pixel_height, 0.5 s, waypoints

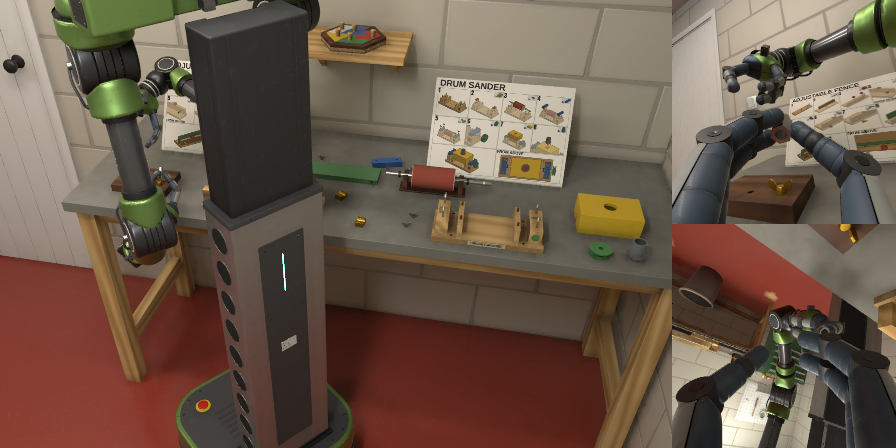R -570 910 1651, 1 67 -74, 89 34 31, 26, tips 0 -22 146, 12 21 147, -12 21 147. L -508 987 1576, -11 -53 84, 94 23 27, 7, tips 0 13 145, 12 -9 146, -12 -13 147. Base. Camera 1102, 0 59 81, 100 1 0

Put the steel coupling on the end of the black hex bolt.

R140140192500500500499t500500500i500500500m500500500 L196199063458529478493t500491497i500507497m500508498 B500500500
